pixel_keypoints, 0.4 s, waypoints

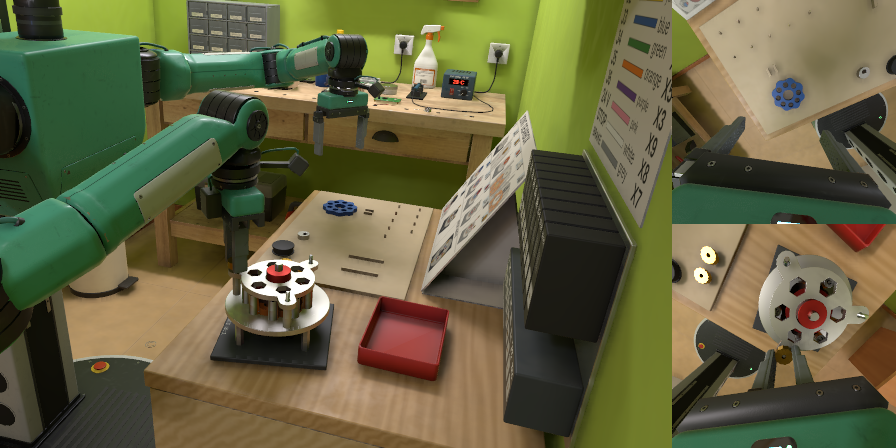R -148 52 812, -6 91 42, 47 39 -79, 23. L 9 -178 1257, -6 91 41, -79 20 -58, 110. Camera 503, 6 -91 -41

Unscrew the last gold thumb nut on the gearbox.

R399437500396542498404559503 L506304500480388500524378500
